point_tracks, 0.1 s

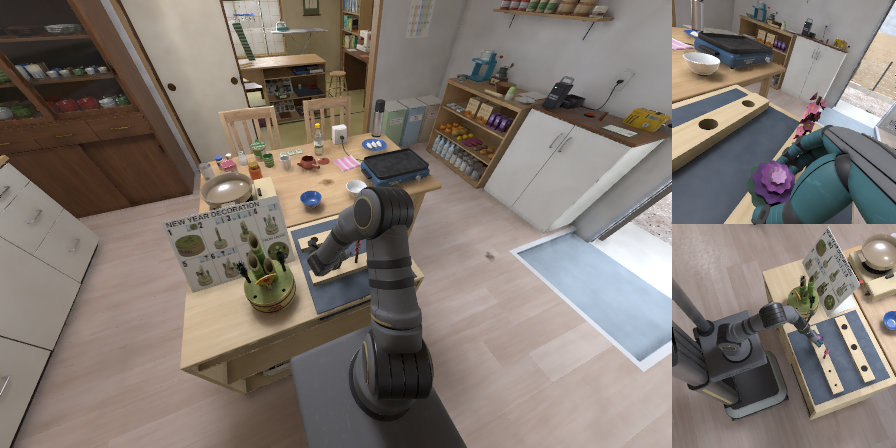R 8 128 864, -20 32 93, 90 -32 30, 39, tips 13 12 104, 18 66 105, 3 62 105. Base. Camera 848, 0 -68 -73
0: (344.4, 249.7, 0.752)
1: (330.1, 259.0, 0.855)
2: (343.9, 253.3, 0.872)
3: (0.013, 0.012, 0.104)
4: (0.018, 0.066, 0.105)
5: (0.003, 0.062, 0.105)
base: (0.000, 0.000, 0.000)

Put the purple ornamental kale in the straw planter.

0: (332.7, 251.6, 0.718)
1: (321.2, 260.5, 0.823)
2: (332.0, 256.1, 0.836)
3: (0.014, 0.021, 0.103)
4: (0.017, 0.060, 0.105)
5: (0.003, 0.060, 0.105)
